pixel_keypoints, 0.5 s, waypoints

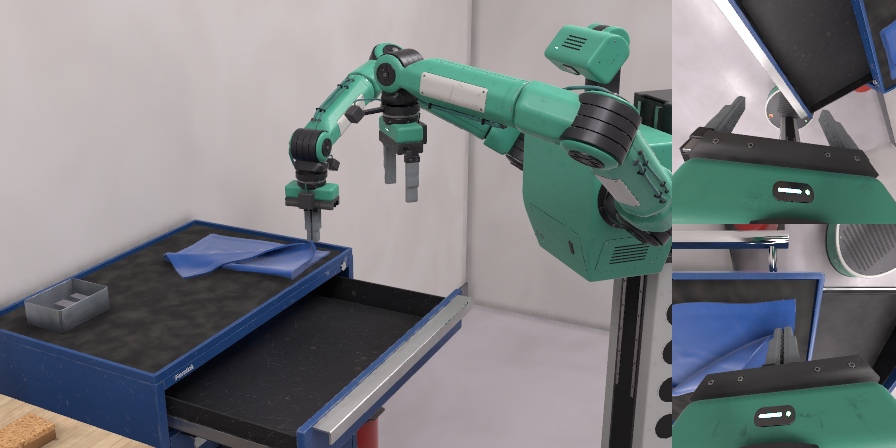R -50 27 2017, 2 94 34, 94 10 -33, 2. L 117 -69 1638, 3 94 33, -25 -31 92, 110. Camera 1702, -3 -94 -33

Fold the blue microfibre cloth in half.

R478455509473530510486531508 L563345500552428500575457500
